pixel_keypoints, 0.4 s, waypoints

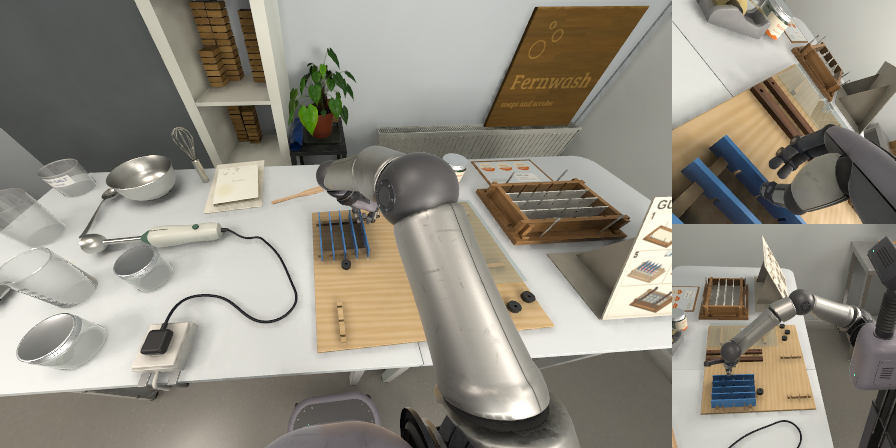R 83 -13 673, 0 66 75, 100 -7 7, 13, tips 13 27 105, 20 52 105, 5 53 105, -8 34 56. Base. Head -6 49. Camera 564, 0 -66 -75

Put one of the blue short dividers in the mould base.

R530456529t500500500i500500500m500500500r500500500 B500500500
